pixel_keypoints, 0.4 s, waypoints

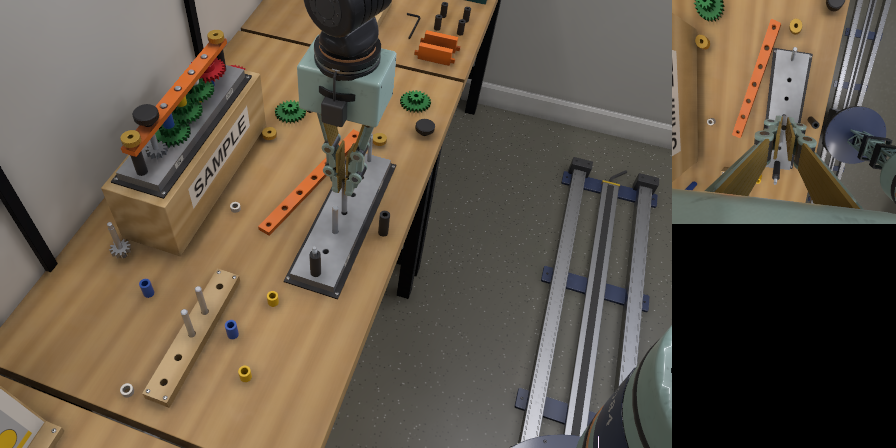R 15 -75 1046, 0 62 78, 94 27 -22, 9. Camera 878, 0 -62 -78

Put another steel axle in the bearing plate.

R509359511502437509513441511
